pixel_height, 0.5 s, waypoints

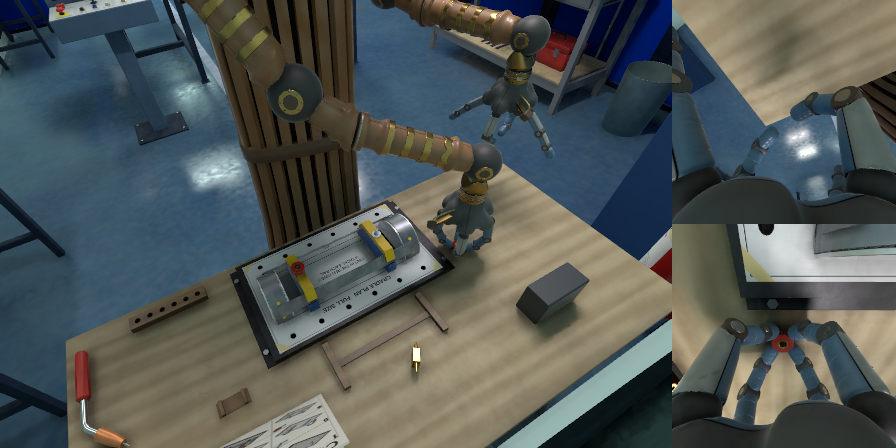R 280 794 609, 1 100 0, 29 0 96, 27, tips 0 -24 178, 21 0 178, 0 23 178, -25 0 178. L 418 647 868, 0 100 0, -70 0 -72, 31, tips 0 26 162, 146 0 157, 0 -25 163, -145 0 158. Base. Camera 813, -5 75 66, 100 6 0

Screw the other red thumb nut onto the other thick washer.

R459236048500496500485t500515492i478500486m501478487r523501487 L495138167500500500501t500500500i500500500m500500499r500500500 B500500500
